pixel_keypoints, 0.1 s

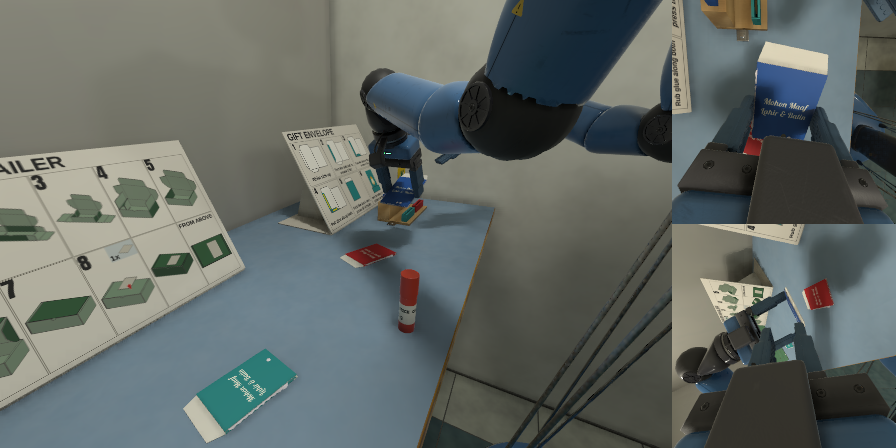R 242 -166 717, -83 56 2, 52 75 40, 26. L 151 -82 698, 30 72 62, 77 20 -61, 69. Base. Camera 321, -2 -94 -35

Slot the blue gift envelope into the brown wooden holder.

R644349500 L548368523578442503551432515 B500500500
